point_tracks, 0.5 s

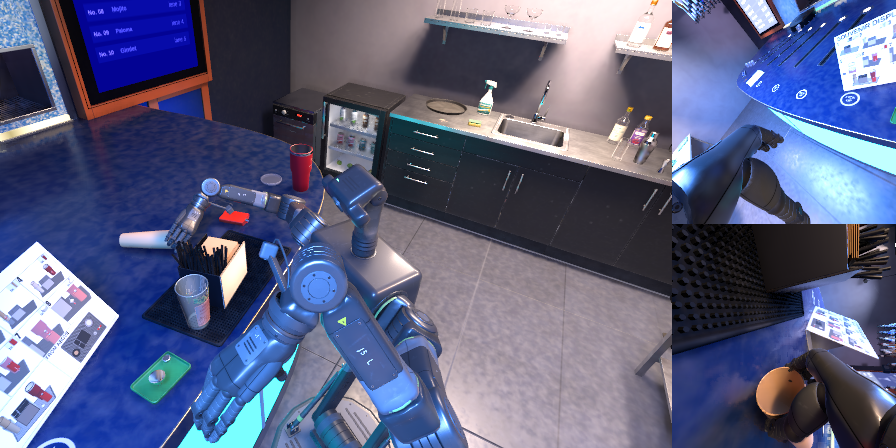R -567 59 1407, -66 62 42, 5 59 -81, 65, tips 15 8 124, 21 93 128, 4 85 125, -12 87 122, -28 89 109. L -130 242 553, -7 80 59, 83 -29 48, 96, tips 15 12 123, 21 -106 124, 4 -106 125, -13 -107 122, -28 -104 102. Base. Camera 948, 7 -80 -59
0: (195.5, 218.5, 1.357)
1: (181.8, 232.0, 1.442)
2: (175.2, 246.8, 1.373)
3: (0.015, 0.008, 0.124)
4: (0.021, 0.093, 0.128)
5: (0.004, 0.085, 0.125)
6: (-0.012, 0.087, 0.122)
7: (-0.028, 0.089, 0.109)
10: (236.9, 340.7, 0.482)
11: (280.1, 373.8, 0.581)
12: (203.3, 414.6, 0.525)
13: (0.015, 0.012, 0.123)
14: (0.021, -0.106, 0.124)
15: (0.004, -0.106, 0.125)
16: (-0.013, -0.107, 0.122)
17: (-0.028, -0.104, 0.102)
base: (0.000, 0.000, 0.000)

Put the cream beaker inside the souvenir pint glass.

0: (197.3, 201.0, 1.314)
1: (184.3, 219.5, 1.393)
2: (177.4, 230.0, 1.332)
3: (0.016, 0.028, 0.123)
4: (0.021, 0.091, 0.128)
5: (0.005, 0.076, 0.124)
10: (236.7, 341.1, 0.482)
11: (279.9, 374.0, 0.581)
12: (203.1, 414.8, 0.525)
